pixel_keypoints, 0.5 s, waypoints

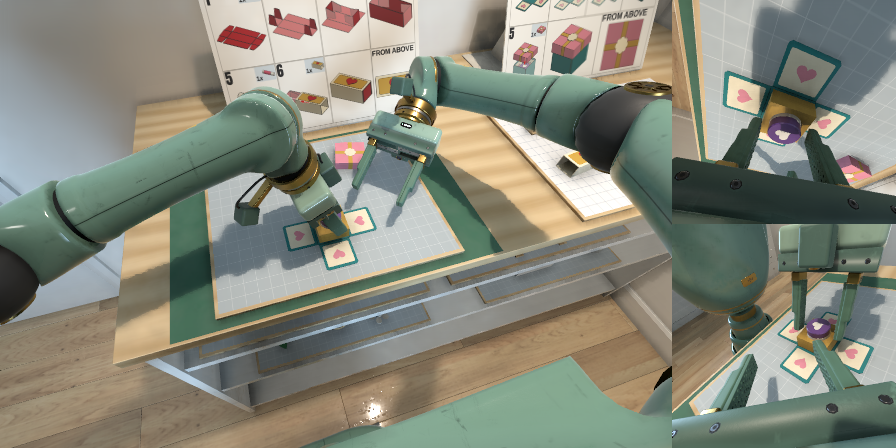R 70 -56 524, -43 89 -13, -88 -39 27, 67. L -8 -16 524, 34 41 85, -42 -74 52, 52. Base. Camera 464, 0 -58 -82

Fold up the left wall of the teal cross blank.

R539365483 L447422492456473491468526487
